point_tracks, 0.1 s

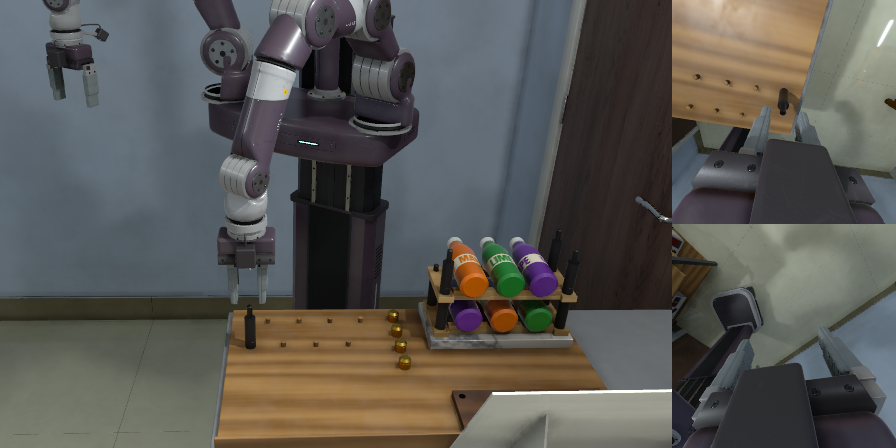R -602 -292 1522, -3 90 44, -89 -23 40, 94. L -154 123 1156, -3 89 45, -100 0 -8, 38. Base. Camera 752, 4 -90 -44
0: (67.1, 43.8, 1.469)
1: (93.0, 100.4, 1.499)
2: (56.9, 92.8, 1.544)
10: (245.6, 232.6, 1.103)
11: (231.0, 293.4, 1.154)
12: (264.0, 293.0, 1.159)
base: (0.000, 0.000, 0.000)

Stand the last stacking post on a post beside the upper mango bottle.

0: (66.9, 43.9, 1.469)
1: (92.8, 100.6, 1.499)
2: (56.7, 92.9, 1.544)
10: (245.5, 233.5, 1.103)
11: (230.8, 294.2, 1.155)
12: (263.8, 293.9, 1.159)
